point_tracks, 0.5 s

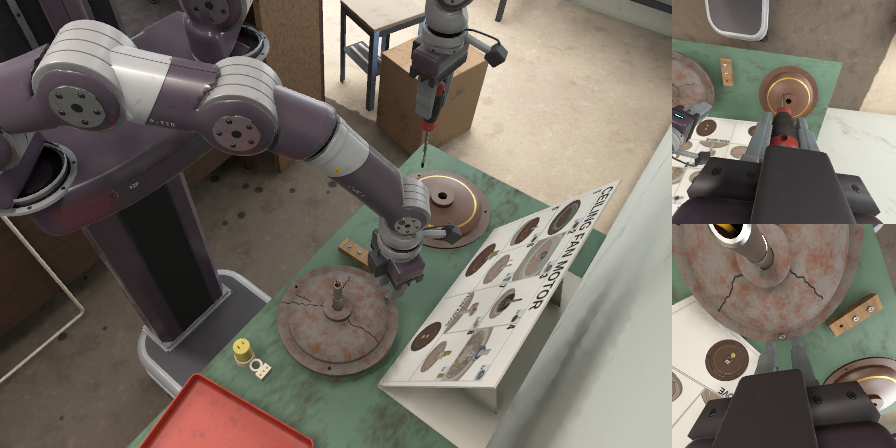R 98 109 904, 0 60 80, -40 -73 55, 22. L 168 -211 901, 0 60 80, 67 -59 45, 33. Base. Camera 865, 0 -60 -80
0: (397.6, 246.3, 0.808)
1: (396.1, 294.3, 0.892)
2: (385.2, 275.3, 0.915)
10: (441.5, 43.0, 0.805)
11: (438.9, 95.8, 0.913)
12: (421.3, 110.6, 0.889)
base: (0.000, 0.000, 0.000)

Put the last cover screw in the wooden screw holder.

0: (397.5, 249.5, 0.812)
1: (396.2, 297.3, 0.895)
2: (385.9, 278.1, 0.919)
10: (441.4, 42.7, 0.805)
11: (437.2, 97.0, 0.910)
12: (422.8, 109.0, 0.891)
